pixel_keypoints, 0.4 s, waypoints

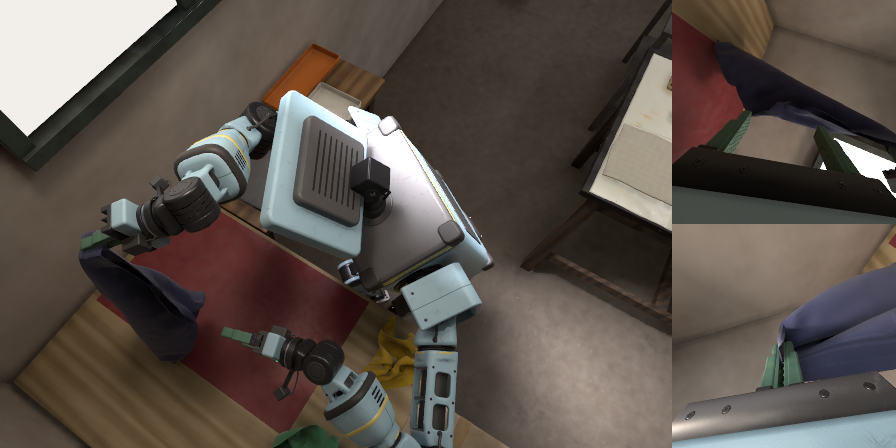R -427 37 811, -92 33 22, 33 35 88, 3. L -216 252 1031, -92 -15 37, -28 -42 -87, 88. Base. Camera 1364, 0 -44 -90

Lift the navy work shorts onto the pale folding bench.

R313496500252527502260532496 L448691496388663494413675501 B500500500
